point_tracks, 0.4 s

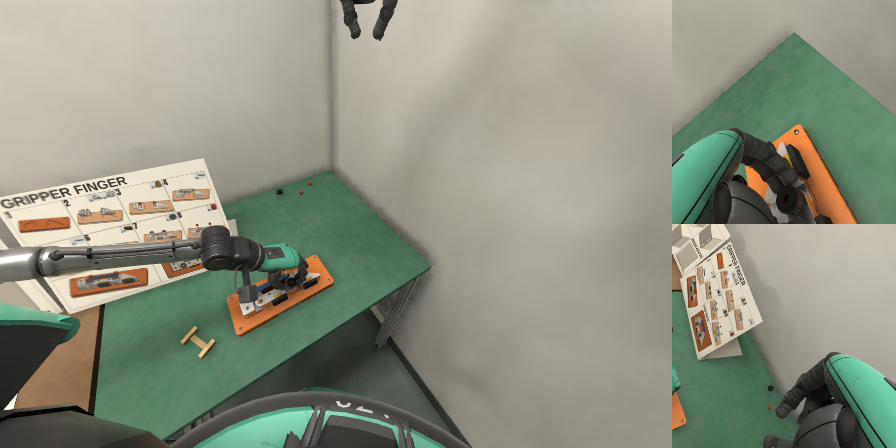R 43 -269 304, 1 69 73, -91 -30 29, 7, tips 16 31 125, 15 63 125, 6 43 74, -10 40 66, -21 39 59. L -116 147 570, 0 69 72, -85 38 -36, 29, tips 15 -25 124, 23 -69 126, 6 -69 125, -10 -41 66, -21 -39 59. Base. Camera 568, -1 -69 -73
0: (378.4, -139.5, 0.217)
1: (376.1, 25.5, 0.300)
2: (357.0, 24.7, 0.308)
3: (0.016, 0.031, 0.125)
4: (0.015, 0.063, 0.125)
5: (0.006, 0.043, 0.074)
6: (-0.010, 0.040, 0.066)
7: (-0.021, 0.039, 0.059)
10: (281.4, 252.7, 0.483)
11: (280.4, 285.6, 0.561)
12: (298.2, 276.5, 0.579)
13: (0.015, -0.025, 0.124)
14: (0.023, -0.069, 0.126)
15: (0.006, -0.069, 0.125)
16: (-0.010, -0.041, 0.066)
17: (-0.021, -0.039, 0.059)
base: (0.000, 0.000, 0.000)

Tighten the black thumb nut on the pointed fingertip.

0: (378.2, -140.4, 0.217)
1: (375.9, 25.2, 0.300)
2: (357.0, 24.3, 0.308)
6: (-0.010, 0.041, 0.065)
10: (281.4, 253.6, 0.483)
11: (284.2, 287.3, 0.559)
12: (295.0, 275.5, 0.582)
13: (0.015, -0.029, 0.124)
14: (0.023, -0.064, 0.126)
15: (0.006, -0.064, 0.125)
16: (-0.010, -0.041, 0.065)
17: (-0.021, -0.040, 0.059)
